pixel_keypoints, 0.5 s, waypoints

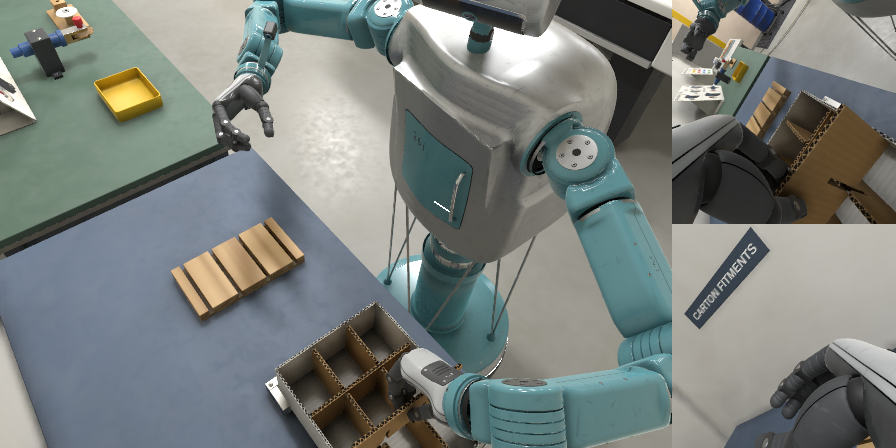R -128 -142 806, 52 72 -46, -85 40 -34, 26, tips 15 26 125, 21 67 125, 5 67 125. L 97 240 669, -21 68 70, 50 69 -52, 1, tips 15 -37 124, 21 -54 125, 4 -53 126. Base. Camera 811, 0 -64 -77

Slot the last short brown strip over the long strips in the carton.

R388299500t500500500i500499500m500500500 L594725527571792530563776526t500490497i500505498m500504498 B500500500
